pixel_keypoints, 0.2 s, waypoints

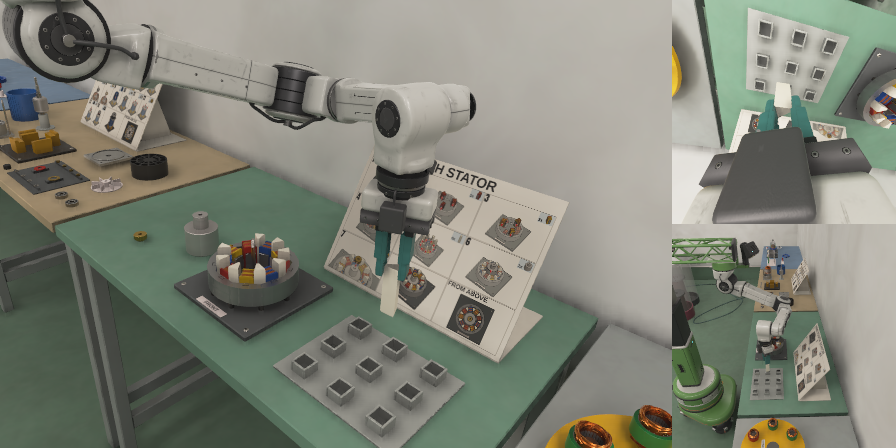R 82 62 752, -4 89 46, -94 -19 28, 22. Base. Camera 616, 5 -89 -46

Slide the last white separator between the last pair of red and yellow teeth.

R502406604504511609492514584 B500501500
